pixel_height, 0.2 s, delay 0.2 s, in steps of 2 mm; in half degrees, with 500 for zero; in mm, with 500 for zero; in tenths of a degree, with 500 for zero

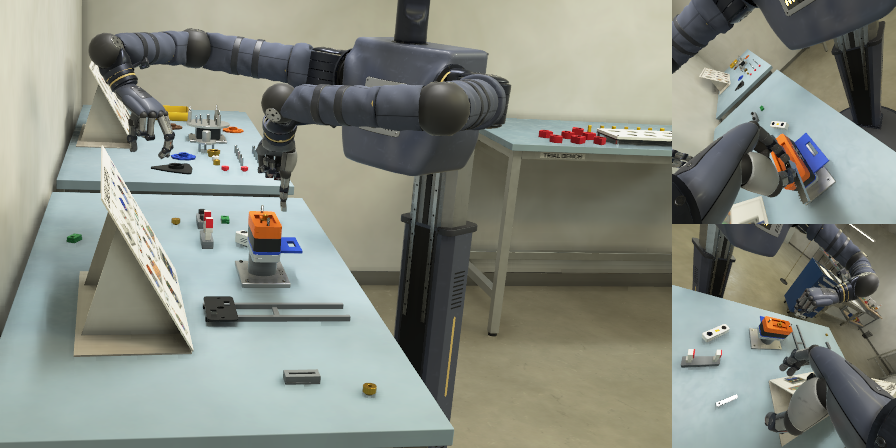R -366 403 1956, 0 100 0, 90 0 -44, 63, tips 15 8 124, 24 86 126, 6 86 126, -10 40 66, -21 39 60. L -72 446 1824, 1 100 0, 7 0 -100, 2, tips 16 -35 124, 16 -59 125, 6 -45 63, -10 -43 56, -22 -42 51. Base. Camera 1490, 2 27 96, 100 -8 0

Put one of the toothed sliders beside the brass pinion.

R148148543500500500499t500500500i500500500m500501500l499500500 L271195510500485502498t501490497i502510497m500500500r500500500l500500500 B500500500
